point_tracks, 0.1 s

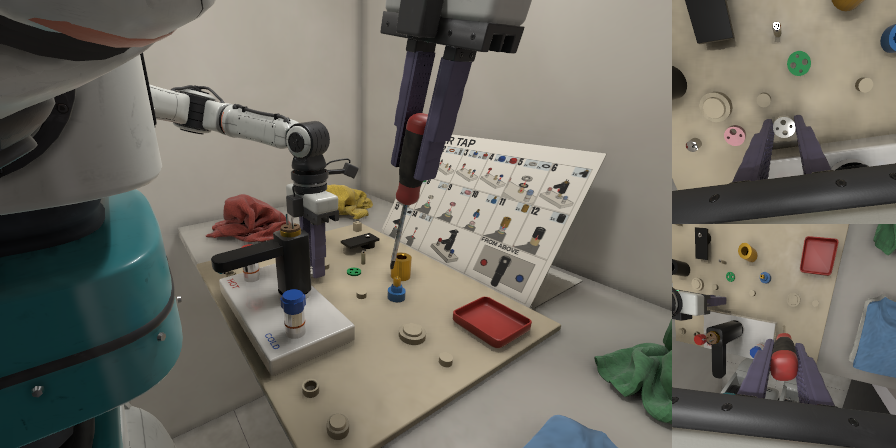R 87 -69 391, -9 85 52, 52 49 -70, 29. L -45 89 728, 2 93 37, 53 30 -79, 30. Base. Camera 382, -2 -93 -36
0: (440.6, 39.3, 0.328)
1: (399.2, 152.7, 0.408)
2: (428.9, 168.8, 0.374)
10: (310.5, 211.3, 0.684)
11: (318.9, 271.0, 0.708)
12: (307.4, 261.4, 0.748)
base: (0.000, 0.000, 0.000)

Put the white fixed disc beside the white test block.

0: (440.6, 38.9, 0.328)
1: (407.3, 156.9, 0.398)
2: (419.7, 163.6, 0.384)
10: (310.4, 212.3, 0.685)
11: (315.4, 268.9, 0.721)
12: (310.7, 265.0, 0.737)
